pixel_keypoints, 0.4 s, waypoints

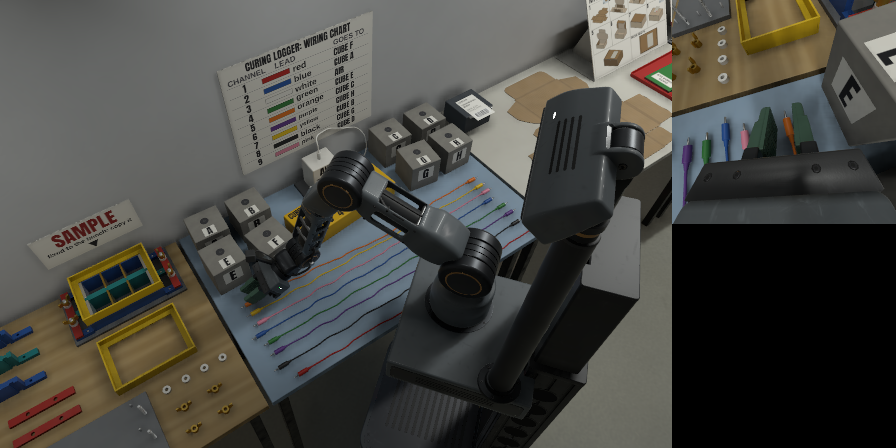R -229 185 1386, -76 62 19, -42 -70 58, 22. Base. Camera 1242, -4 -62 -78

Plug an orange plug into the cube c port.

R449569516418617517414601514 B500500500
